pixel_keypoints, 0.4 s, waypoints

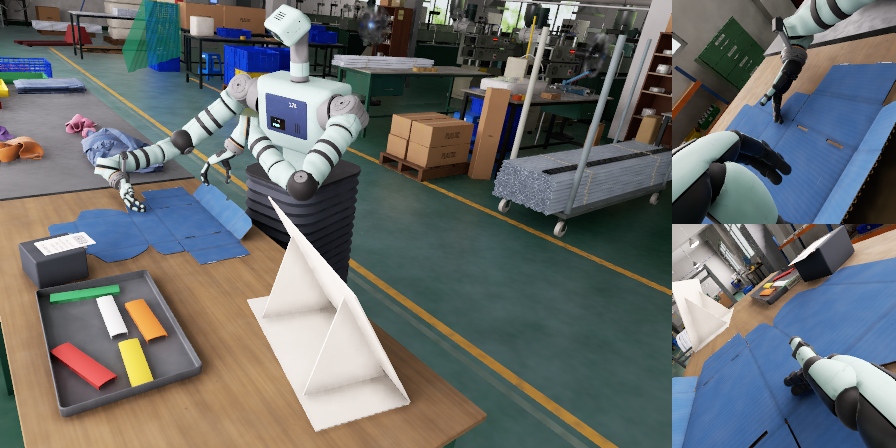R -611 -83 1599, 94 30 13, -10 64 -76, 0, tips 47 87 63, 18 89 104, 5 89 105. L -388 -140 1600, -8 90 42, 93 -8 35, 51, tips 13 -7 104, 18 -71 105, 4 -71 105. Base. Camera 1462, 10 -91 -40

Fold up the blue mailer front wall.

R277445500315459501312464501t500500500i500500500m495507498 L378388512390438512372441511t500500500i500500500m500500500 B500500500
